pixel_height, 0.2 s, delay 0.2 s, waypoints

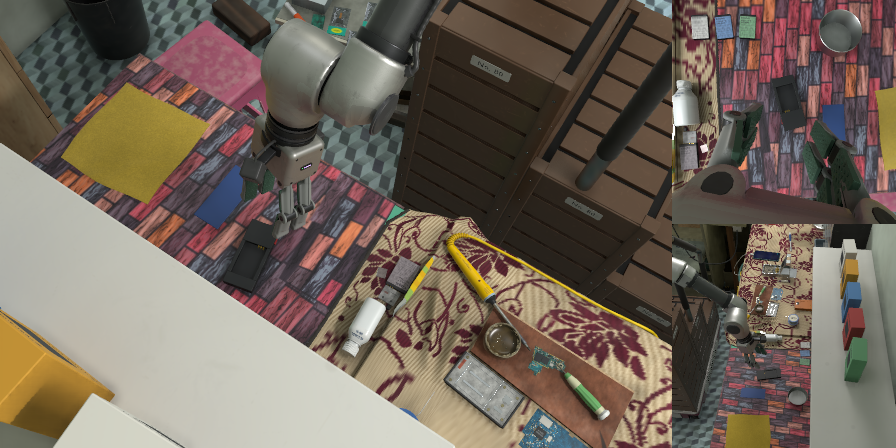R -80 806 406, -21 95 -23, -62 6 78, 64. Camera 911, 1 91 42, 100 -1 0

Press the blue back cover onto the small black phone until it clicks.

R249187094499483506500
